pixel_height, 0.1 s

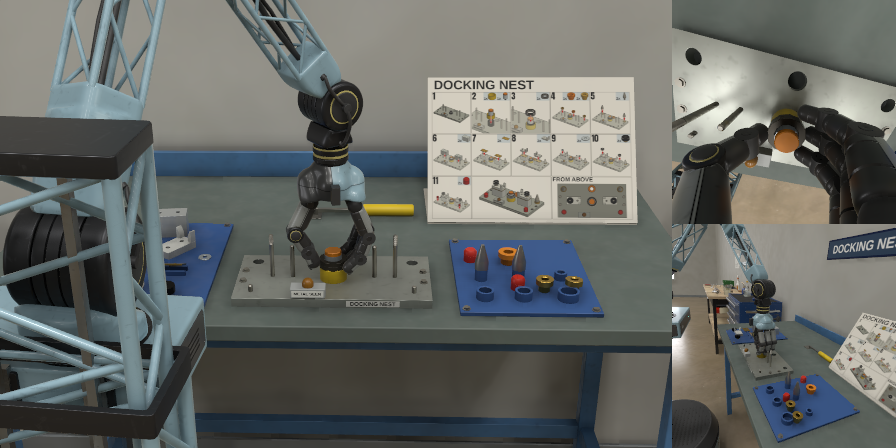R -17 698 1462, -1 100 0, 99 1 14, 44, tips 0 -32 176, 30 25 177, 0 36 179, -30 26 177. Base. Camera 750, 0 40 92, 100 1 0

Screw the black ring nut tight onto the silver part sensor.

R331254052499554499485t500507498i500500500m500490498r500500500 B500500500
